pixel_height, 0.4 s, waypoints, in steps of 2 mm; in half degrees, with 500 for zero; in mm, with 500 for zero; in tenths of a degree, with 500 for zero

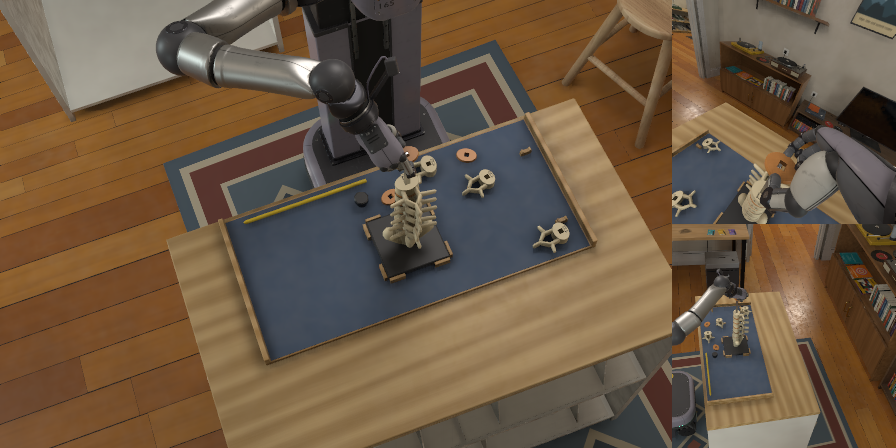R 21 1330 755, 39 89 24, 35 10 -93, 15, tips 15 20 91, 14 58 91, 5 38 52, -8 37 46. Base. Camera 2475, -7 90 43, 100 7 0

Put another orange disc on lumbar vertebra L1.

R406166554500500500485t499509496i501493498m500500500r500500500 B500500500
